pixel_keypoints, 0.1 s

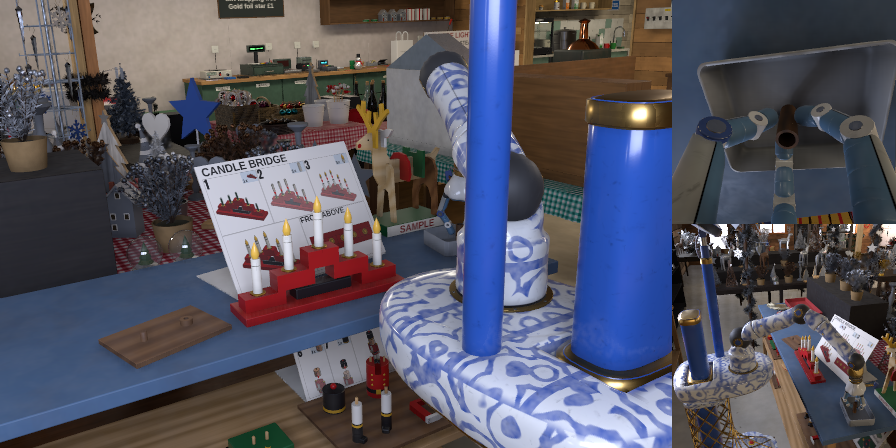R 306 16 1626, -4 92 39, 96 14 -24, 20, tips 0 -15 146, 17 10 146, -17 10 146. Base. Camera 547, -3 -96 -29

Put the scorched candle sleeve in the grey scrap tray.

R626440500608504501632510498t500487500i509505500m491505500 B500500500
